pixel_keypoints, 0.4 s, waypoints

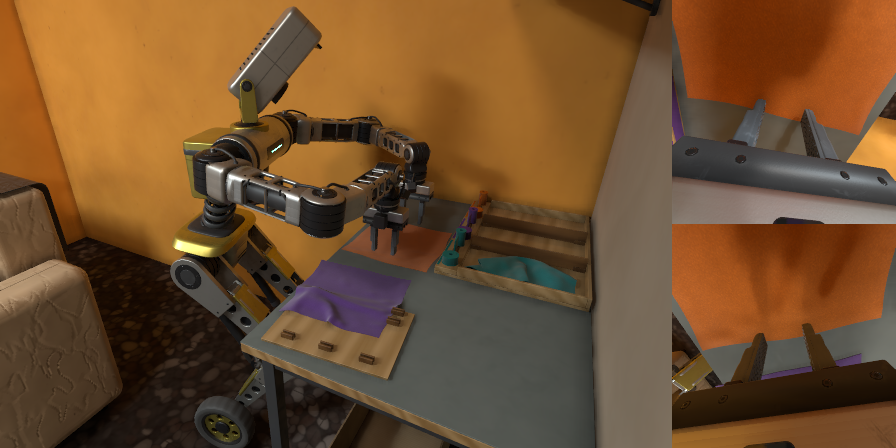R 130 65 1116, 1 90 43, 88 20 -43, 45. L 235 -18 1283, 1 90 44, -88 -20 43, 45. Base. Camera 1321, -1 -90 -44

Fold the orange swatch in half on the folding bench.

R549483509 L577446508564496507584502507 B500500500
